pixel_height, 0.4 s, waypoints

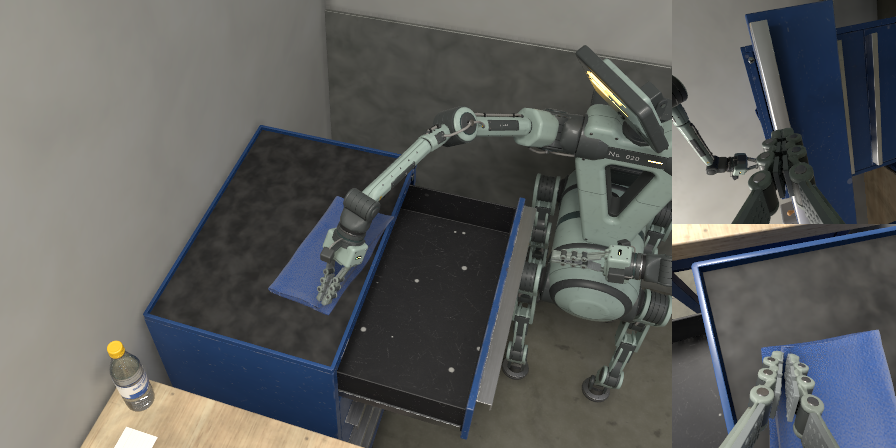R -72 1342 957, -35 89 -31, -67 0 74, 4. L 492 1407 1102, -93 18 32, 17 98 -6, 0. Camera 1535, -3 75 66, 100 4 0

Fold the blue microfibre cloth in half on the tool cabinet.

R325294193500500500519 L558256128
